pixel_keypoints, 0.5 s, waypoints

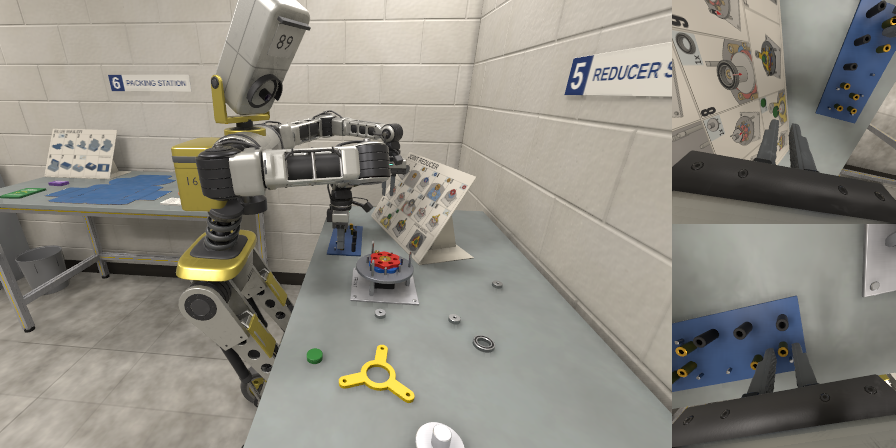R 16 62 1052, -1 93 38, -8 37 -92, 23. L 188 -116 1177, 0 93 38, -100 -3 6, 16. Base. Camera 485, 1 -93 -38

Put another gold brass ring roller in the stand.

R504475500504525493504529508 B500500500
